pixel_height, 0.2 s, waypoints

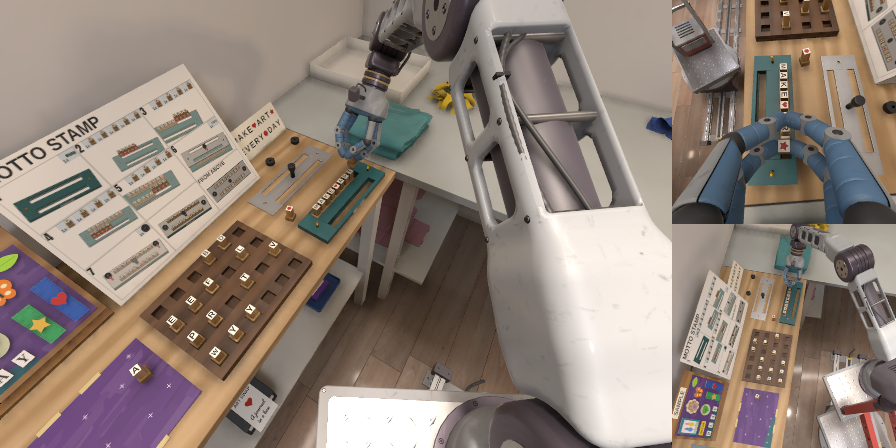R 34 491 594, -33 82 -47, -83 0 56, 0, tips 18 -3 146, 18 7 146, -18 12 146, -18 -12 146. Base. Head 2 52. Camera 578, 0 79 61, 100 0 0

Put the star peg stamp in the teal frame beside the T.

R351157062500500500500t500515491i500477487m500477488r500523488 B500500500 E501500
